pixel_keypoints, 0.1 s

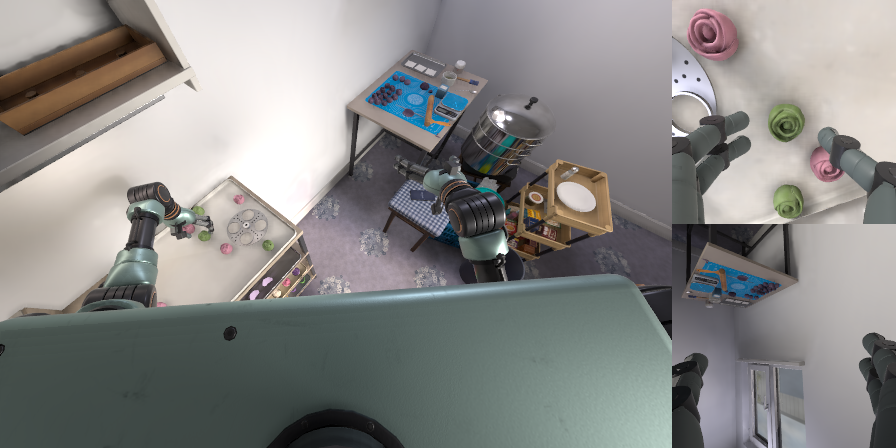R 237 -164 589, -7 -63 77, -100 7 -3, 126, tips 0 -75 146, 12 74 147, -12 74 147. L -500 29 815, 1 44 90, -94 32 -15, 57, tips 0 38 145, 12 -37 146, -12 -36 146. Base. Camera 1658, 0 -43 -90

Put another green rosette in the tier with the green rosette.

R609439500615404499561408500t500500500i500500500m500500500 L347491535354519530378507532t500500500i500500500m500500500 B500500500
